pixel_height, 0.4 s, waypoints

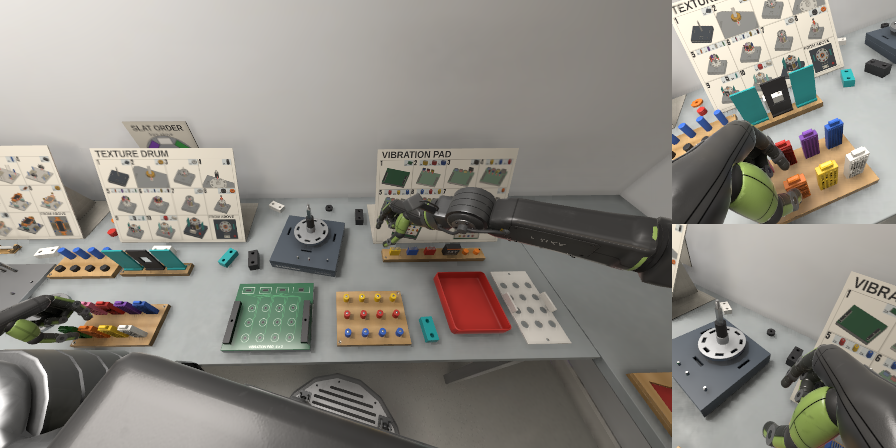R 122 448 364, -41 91 -7, -18 0 98, 28, tips 15 17 124, 15 77 125, 6 43 74, -10 40 66, -21 39 59. L -574 525 161, 37 93 1, 2 0 -100, 13, tips 15 -27 124, 15 -66 125, 6 -44 74, -10 -40 66, -22 -39 60. Base. Camera 613, 0 75 66, 100 0 0

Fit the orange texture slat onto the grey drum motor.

R382233165t500500500i500500499m500500500r500500500l500500500 L083327074500500500501t500500500i500500500m500500499r500500500l500500499 B500500500
